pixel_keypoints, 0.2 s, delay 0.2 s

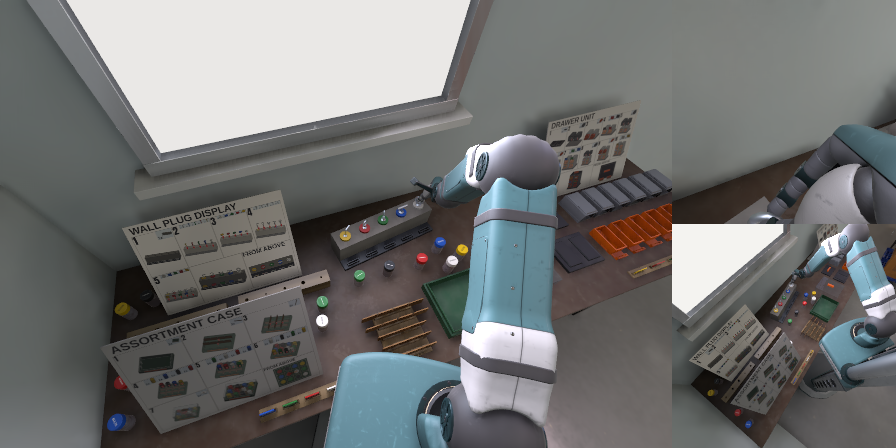R 291 -91 1013, -30 34 89, 62 -64 45, 0, tips 16 35 124, 16 55 126, 6 43 71. Base. Camera 910, 0 -58 -82

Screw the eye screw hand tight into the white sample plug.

R606434500582462498587455502t500495500i499504500m500500500 B500500500
